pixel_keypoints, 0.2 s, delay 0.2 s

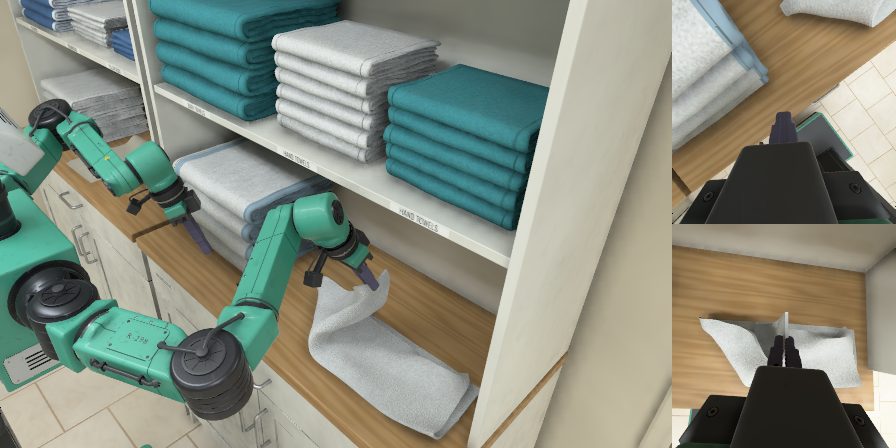R 66 113 1002, 40 55 73, 68 35 -64, 3. L -284 51 1139, 33 75 58, 20 54 -82, 0. Camera 810, 0 -84 -55

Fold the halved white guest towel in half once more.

R549589457565632460578643455 L342471500
